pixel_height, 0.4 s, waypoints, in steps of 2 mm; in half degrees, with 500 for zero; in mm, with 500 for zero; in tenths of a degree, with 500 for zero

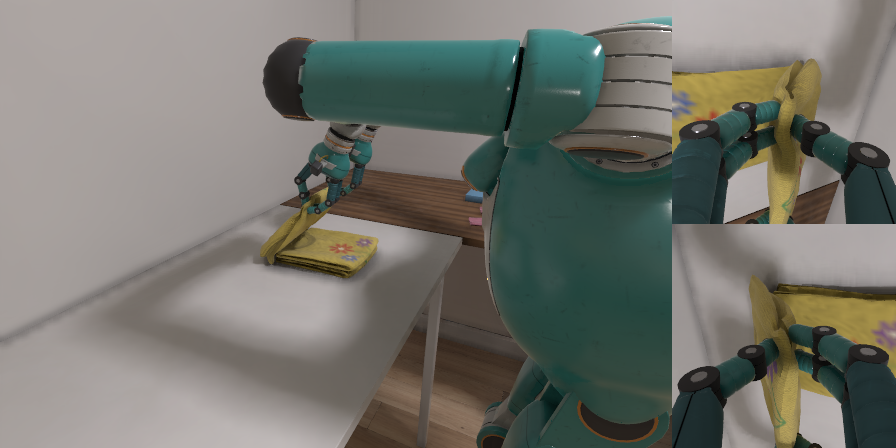R -3 287 967, -40 90 18, 82 44 -36, 4, tips 0 -10 144, 12 11 145, -12 11 145. L -59 288 842, -40 90 18, -82 -44 37, 2, tips 0 10 144, 12 -10 144, -12 -9 145. Base. Camera 1229, 0 37 93, 100 1 0

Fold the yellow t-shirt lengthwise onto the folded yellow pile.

R342195462500500500496t500519490i500486494m500484493 L318212462500500500498t500482491i500513494m500514494 B500500500
